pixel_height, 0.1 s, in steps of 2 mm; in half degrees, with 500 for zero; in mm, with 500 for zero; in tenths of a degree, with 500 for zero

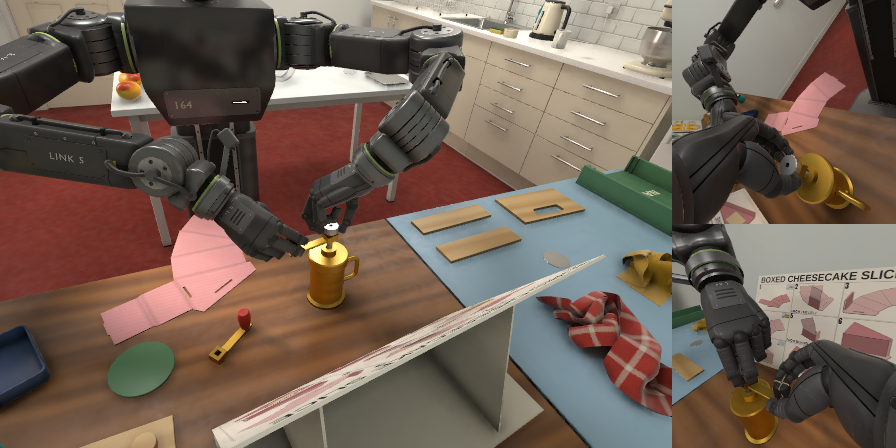R -42 359 445, 55 71 44, 63 0 -78, 22, tips 13 22 105, 20 57 105, 5 57 105, -8 34 56, -18 33 51. L 15 355 476, 0 100 0, 100 0 -1, 21, tips 13 -22 105, 20 -56 105, 6 -56 105, -8 -34 55, -18 -32 50. Base. Camera 1316, 4 59 80, 100 -7 0

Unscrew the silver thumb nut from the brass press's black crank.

R292237479500500500501t499500500i500500501m500500500r500501500l500501500 L330225480500493500484t500497500i500501500m500504500r500500500l500500499 B500500500
